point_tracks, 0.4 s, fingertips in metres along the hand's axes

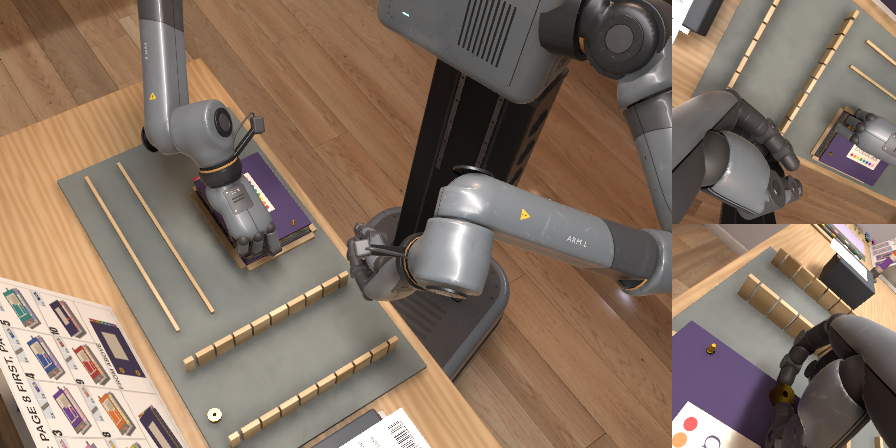R -131 34 1231, -5 57 82, 56 69 -45, 6, tips 17 30 107, 25 59 109, 6 45 63, -14 43 56. L 32 21 995, -32 -55 77, 11 -83 -54, 5, tips 17 -36 124, 24 -58 124, 6 -58 124, -14 -58 121. Camera 1091, 6 -56 -83
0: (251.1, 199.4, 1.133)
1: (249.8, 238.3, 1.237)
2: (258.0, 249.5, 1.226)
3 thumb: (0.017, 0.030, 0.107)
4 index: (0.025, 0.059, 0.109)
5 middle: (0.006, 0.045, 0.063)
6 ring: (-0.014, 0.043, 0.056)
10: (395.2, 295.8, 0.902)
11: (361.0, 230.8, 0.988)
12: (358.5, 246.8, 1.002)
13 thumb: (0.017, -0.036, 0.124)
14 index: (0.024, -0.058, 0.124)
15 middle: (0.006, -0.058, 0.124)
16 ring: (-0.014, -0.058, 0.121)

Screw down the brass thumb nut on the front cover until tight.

0: (251.7, 198.8, 1.134)
1: (252.4, 238.5, 1.237)
2: (255.5, 248.5, 1.227)
3 thumb: (0.019, 0.038, 0.104)
4 index: (0.024, 0.051, 0.105)
6 ring: (-0.013, 0.043, 0.056)
10: (395.2, 295.6, 0.902)
11: (361.1, 230.7, 0.988)
12: (358.5, 246.7, 1.002)
13 thumb: (0.017, -0.036, 0.123)
14 index: (0.024, -0.057, 0.124)
15 middle: (0.006, -0.058, 0.125)
